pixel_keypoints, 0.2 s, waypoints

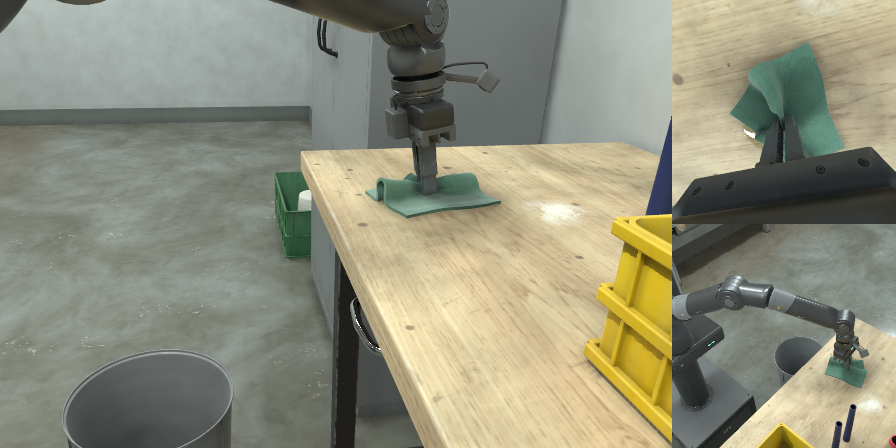R 127 -56 789, 15 90 42, 26 37 -89, 6. Camera 1164, 2 -92 -38

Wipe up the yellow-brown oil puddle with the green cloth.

R566309560570425557578433554
